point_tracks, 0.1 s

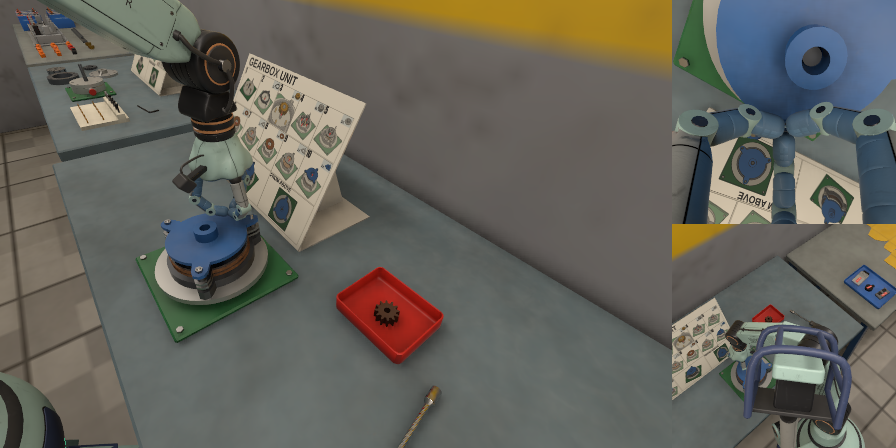R -184 -18 602, -3 78 62, -69 -47 55, 4, tips 0 -9 133, 10 5 133, -10 5 133. Base. Camera 465, 3 -78 -62
0: (218.3, 150.7, 0.527)
1: (234.1, 215.9, 0.595)
2: (227.0, 209.6, 0.609)
3: (0.000, -0.009, 0.133)
4: (0.010, 0.005, 0.133)
5: (-0.010, 0.005, 0.133)
base: (0.000, 0.000, 0.000)

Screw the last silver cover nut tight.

0: (224.7, 149.0, 0.528)
1: (240.9, 212.7, 0.600)
2: (231.4, 209.8, 0.606)
3: (0.000, -0.006, 0.131)
4: (0.005, 0.003, 0.130)
5: (-0.005, 0.003, 0.130)
